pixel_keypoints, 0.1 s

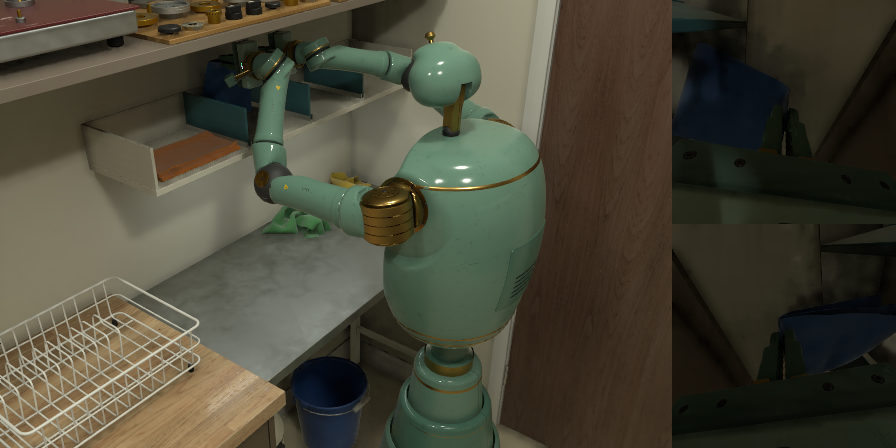R -225 -462 1814, -86 -14 49, 9 90 42, 5. L -288 -423 1738, -69 -25 68, -9 -90 -42, 6. Base. Camera 1919, -1 -88 -48

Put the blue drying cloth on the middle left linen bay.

R455248499418240499419258501 L419265499390256501392266499 B500500500
